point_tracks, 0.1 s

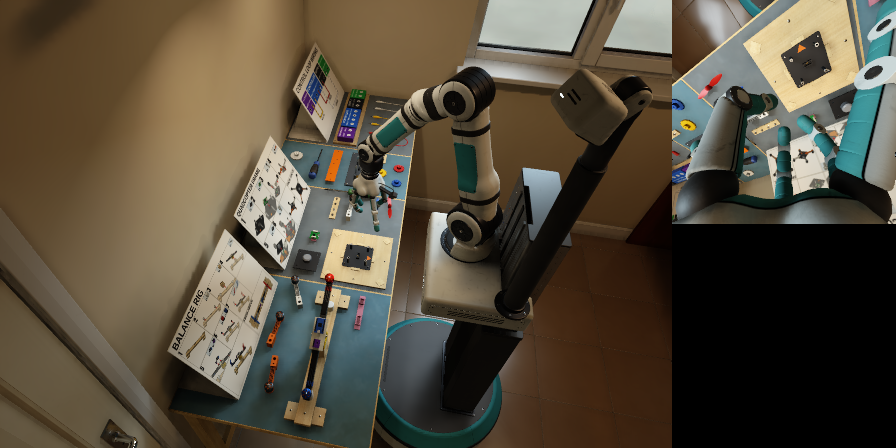R 107 -61 1588, -1 66 75, -100 -8 6, 36, tips 0 -26 146, 112 -37 129, 15 21 147, -15 21 146, -111 -36 131. Base. Camera 1378, 1 -65 -76
0: (368.3, 179.7, 1.498)
1: (374.2, 205.8, 1.587)
2: (358.1, 204.6, 1.590)
3: (0.000, -0.026, 0.146)
4: (0.112, -0.037, 0.129)
5: (0.015, 0.021, 0.147)
6: (-0.015, 0.021, 0.146)
7: (-0.111, -0.036, 0.131)
base: (0.000, 0.000, 0.000)

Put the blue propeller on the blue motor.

0: (370.8, 174.6, 1.541)
1: (376.6, 199.8, 1.631)
2: (360.8, 199.1, 1.633)
5: (0.016, 0.021, 0.147)
6: (-0.015, 0.022, 0.147)
7: (-0.113, -0.037, 0.130)
